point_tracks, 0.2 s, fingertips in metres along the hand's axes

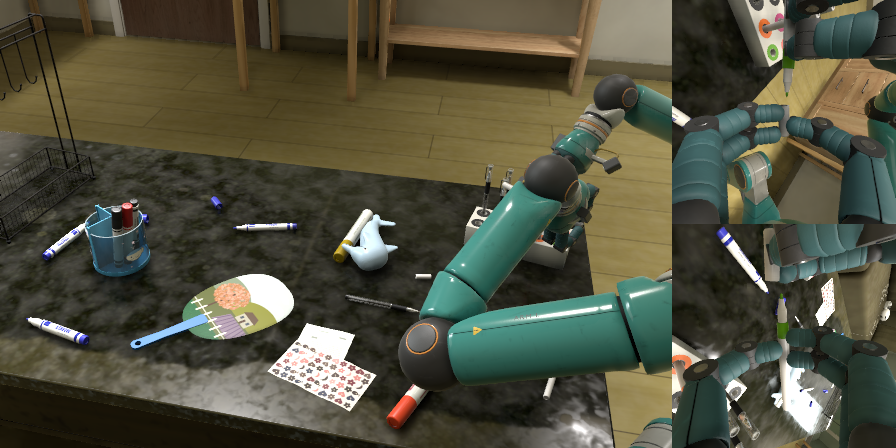R 361 -31 1191, -55 83 3, -56 -35 -75, 3, tips 0 -10 129, 12 10 130, -12 9 130. L 409 0 1149, 45 26 85, 56 -82 -5, 2, tips 0 11 129, 12 -8 131, -12 -10 131. Base. Camera 1277, 0 -82 -57
0: (577.7, 148.4, 1.188)
1: (541.5, 207.6, 1.200)
2: (537.2, 202.9, 1.183)
3 thumb: (0.000, -0.010, 0.129)
4 index: (0.012, 0.010, 0.130)
5 middle: (-0.012, 0.009, 0.130)
10: (563.4, 202.5, 1.047)
11: (579.0, 217.4, 1.149)
12: (571.3, 228.3, 1.150)
13 thumb: (0.000, 0.011, 0.129)
14 index: (0.012, -0.008, 0.131)
15 middle: (-0.012, -0.010, 0.131)
base: (0.000, 0.000, 0.000)

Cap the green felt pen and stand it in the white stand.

0: (577.1, 151.1, 1.192)
1: (542.6, 210.7, 1.201)
2: (538.5, 206.5, 1.186)
3 thumb: (0.000, 0.005, 0.118)
4 index: (0.012, -0.003, 0.122)
5 middle: (-0.012, -0.003, 0.122)
10: (563.4, 202.5, 1.047)
11: (578.6, 218.0, 1.149)
12: (571.8, 227.7, 1.150)
13 thumb: (0.000, -0.006, 0.114)
14 index: (0.012, -0.001, 0.128)
15 middle: (-0.012, 0.006, 0.119)
